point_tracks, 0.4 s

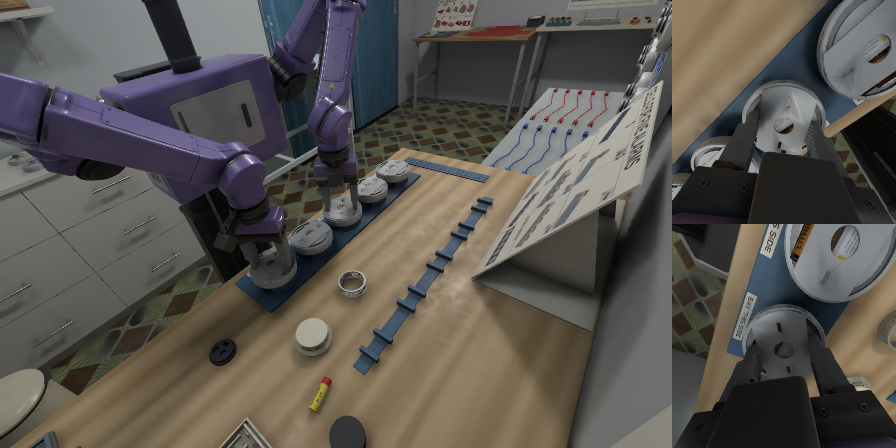R -134 76 617, 13 77 62, 99 -4 -15, 57. L 13 -49 742, 13 77 62, -99 5 14, 57. Base. Camera 485, -13 -77 -62
0: (252.3, 213.6, 0.543)
1: (252.0, 260.1, 0.623)
2: (287.8, 259.3, 0.612)
10: (334.1, 159.2, 0.668)
11: (325.0, 204.1, 0.748)
12: (355.9, 202.3, 0.737)
base: (0.000, 0.000, 0.000)

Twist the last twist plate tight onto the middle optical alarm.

0: (252.7, 214.3, 0.545)
1: (254.9, 256.9, 0.633)
2: (285.6, 263.5, 0.606)
10: (334.6, 159.6, 0.669)
11: (327.0, 202.0, 0.756)
12: (355.0, 205.0, 0.730)
